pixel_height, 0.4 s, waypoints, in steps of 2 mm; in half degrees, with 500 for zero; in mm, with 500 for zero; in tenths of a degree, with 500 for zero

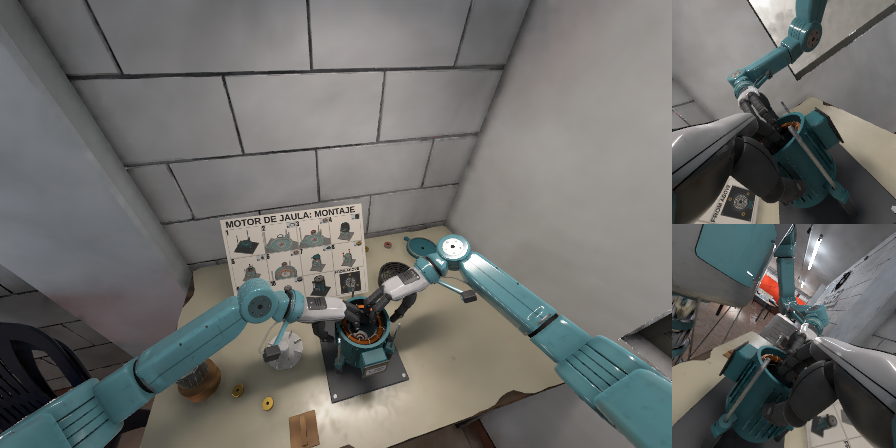R 113 510 273, -33 91 -25, -91 -38 -18, 45, tips 15 17 124, 21 77 126, 4 77 125. L 15 529 247, 34 94 -5, -90 31 -31, 46, tips 15 -16 124, 21 -77 125, 4 -77 125. Base. Camera 1431, 0 63 78, 100 0 0

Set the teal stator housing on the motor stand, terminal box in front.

R393301495501504496499t500500500i500500500m500501500 L341331451500500500501t500500500i500500500m500500500 B500500500
